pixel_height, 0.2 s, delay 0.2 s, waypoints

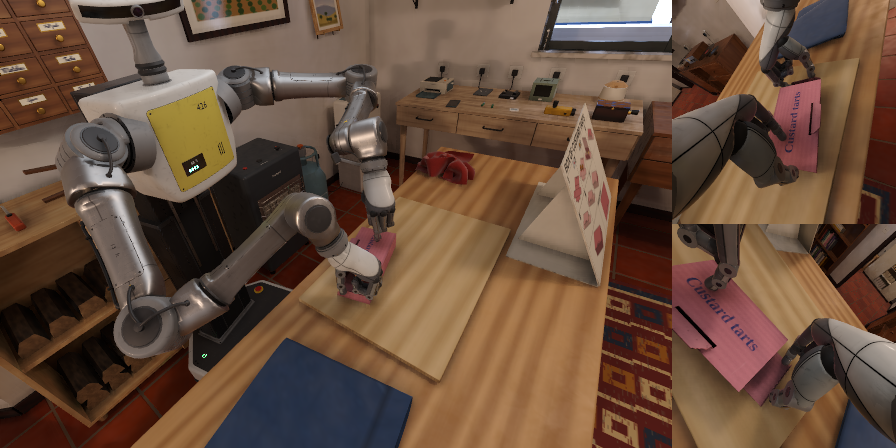R 1 545 463, -16 99 3, 97 16 -16, 26, tips 14 21 135, 16 80 136, 7 47 80, -11 43 71. L 55 504 630, -2 99 11, -19 -11 98, 26, tips 14 -21 134, 16 -80 135, 6 -47 80, -11 -44 72. Base. Camera 581, -5 61 79, 100 8 0

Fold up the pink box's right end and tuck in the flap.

R357290033494513472497t501504500i500500500m500500500r500500500 L372230069502500501501t500500500i500498501m500500500r500500500 B500501500
